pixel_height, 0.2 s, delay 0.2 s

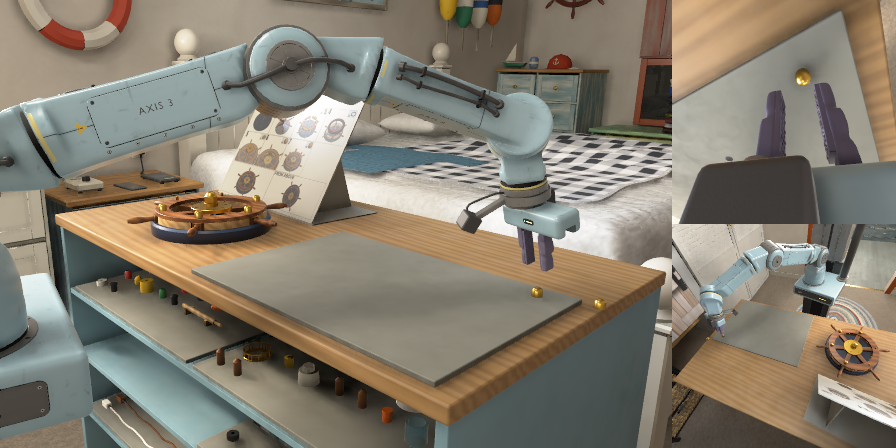R 289 267 844, 22 97 12, 48 0 -88, 24. Base. Camera 332, 0 25 97, 100 -1 0

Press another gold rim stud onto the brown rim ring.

R534263054500500499500 B500500500
